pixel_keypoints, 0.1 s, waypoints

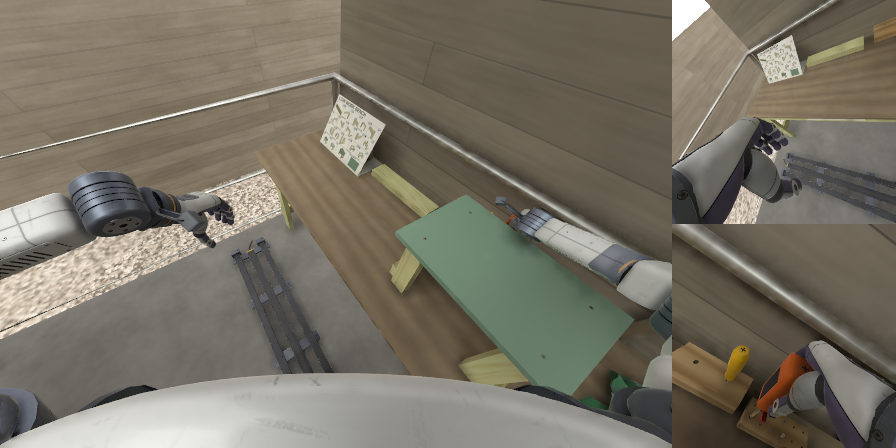R 611 17 796, 5 43 90, 79 -56 22, 38, tips 11 12 127, 20 65 127, -1 65 132, -10 41 57, -22 41 52. L -274 16 530, 0 61 79, -27 76 -59, 54, tips 15 -13 125, 21 -81 126, 4 -82 125, -13 -81 122, -27 -84 109. Base. Head 0 52. Camera 843, 0 -62 -79

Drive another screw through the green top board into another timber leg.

R696481499667510501674500497t502525499i500483496m503485495r499500500l500500500 L359454502375526506391492498t501500500i501501500r500500500l500500500 B500500500 E499500
